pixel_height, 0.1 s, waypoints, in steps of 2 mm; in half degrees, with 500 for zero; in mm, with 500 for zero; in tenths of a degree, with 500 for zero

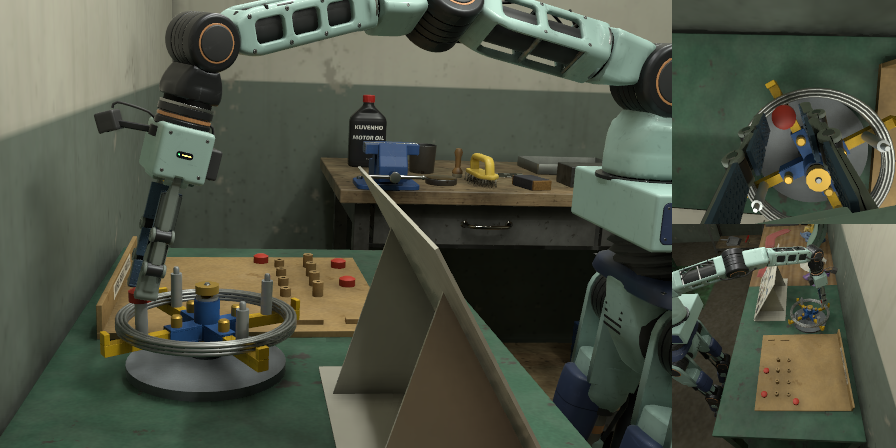R -215 263 906, -22 97 -9, -39 0 92, 39. Base. Camera 1249, 1 21 98, 100 -4 0

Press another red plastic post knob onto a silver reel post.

R147247509500502500504 B500500500
